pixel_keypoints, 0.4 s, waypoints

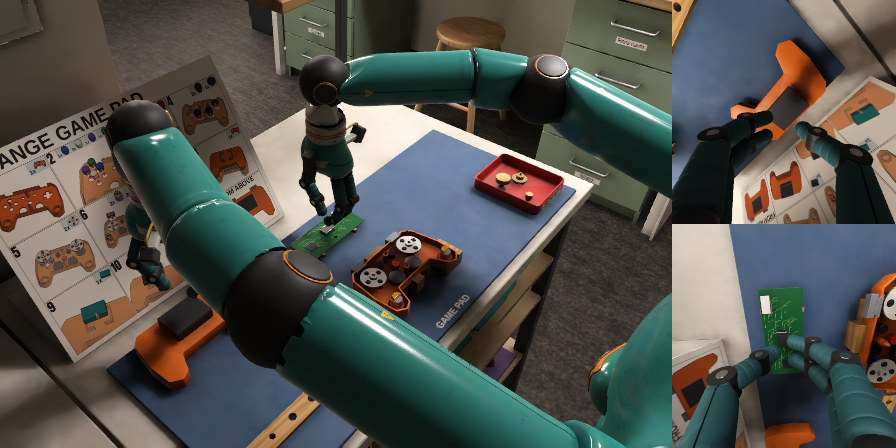R -14 -22 1016, 1 75 66, 76 43 -49, 7, tips 0 -12 146, 12 11 146, -12 12 147. L -211 77 830, 1 75 66, -100 -2 3, 24, tips 0 21 145, 12 -20 146, -12 -20 146. Base. Camera 720, 0 -75 -66

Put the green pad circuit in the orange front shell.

R489399509486484507496492510t500500500i500501500m500500500 L326482500315583501372585499t500521500i500478500m500478500 B500500500
